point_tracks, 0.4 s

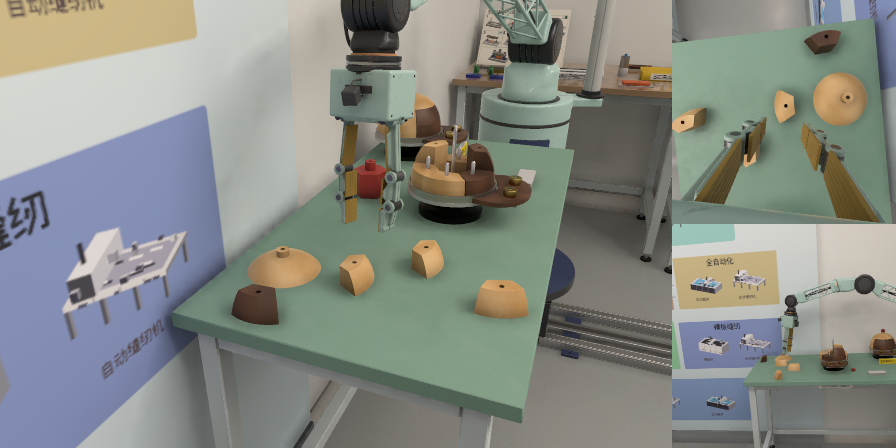R 55 -20 964, -2 96 28, -79 -19 58, 66. Base. Camera 512, -2 -90 -43
0: (369.3, 142.6, 0.930)
1: (387.5, 216.2, 0.939)
2: (346.5, 207.3, 0.989)
base: (0.000, 0.000, 0.000)

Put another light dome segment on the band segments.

0: (361.6, 163.7, 0.907)
1: (380.5, 238.6, 0.921)
2: (333.6, 229.9, 0.956)
